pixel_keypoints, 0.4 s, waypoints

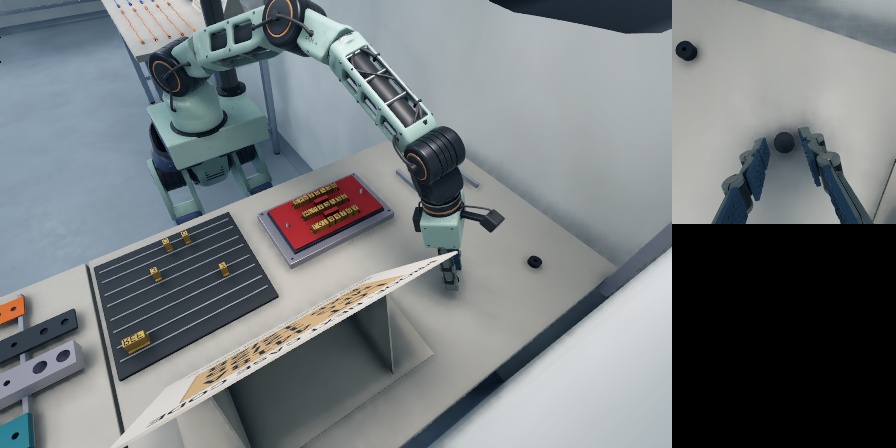R 234 96 694, 31 70 64, -33 71 -62, 40. Base. Camera 618, 1 -65 -76

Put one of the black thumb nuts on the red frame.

R608519520617560518613596518
